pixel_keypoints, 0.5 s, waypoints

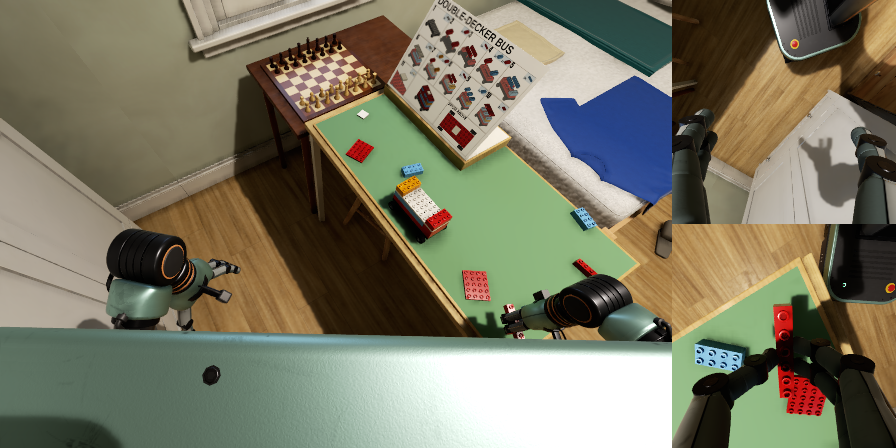R 420 232 704, 0 46 89, -100 8 -4, 9, tips 0 -12 145, 12 14 146, -12 14 146. L -253 153 619, 0 46 89, -38 82 -43, 126, tips 0 75 145, 12 -74 147, -12 -74 147. Base. Camera 817, 0 -46 -89

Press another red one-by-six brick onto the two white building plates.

R679535484655564487646567485t500527484i500477489m500476489 L350585501 B500500500
